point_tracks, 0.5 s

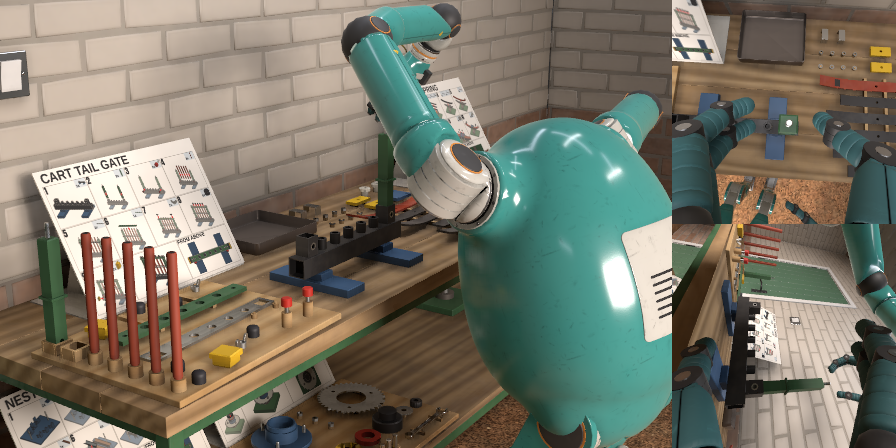R 323 -10 2058, -85 -6 -52, 27 -90 -33, 126, tips 0 -75 146, 12 74 147, -12 74 147. L 107 -246 2098, -48 71 52, 56 -21 80, 54, tips 0 36 145, 12 -35 147, -12 -35 147. Base. Camera 1523, -1 -96 -28
0: (530.1, 222.0, 2.120)
1: (476.7, 249.3, 2.082)
2: (498.9, 186.7, 2.034)
3: (0.000, -0.075, 0.146)
4: (0.012, 0.074, 0.147)
5: (-0.012, 0.074, 0.147)
10: (413.4, 64.9, 2.036)
11: (393.4, 107.1, 2.127)
12: (375.4, 111.0, 2.068)
13: (0.000, 0.036, 0.145)
14: (0.012, -0.035, 0.147)
15: (-0.012, -0.035, 0.147)
base: (0.000, 0.000, 0.000)

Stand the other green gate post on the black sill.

0: (530.0, 221.9, 2.120)
1: (476.7, 249.2, 2.082)
2: (498.8, 186.6, 2.033)
10: (379.0, 63.5, 1.968)
11: (360.0, 107.2, 2.060)
12: (340.2, 111.2, 2.000)
14: (0.012, -0.036, 0.147)
15: (-0.012, -0.036, 0.147)
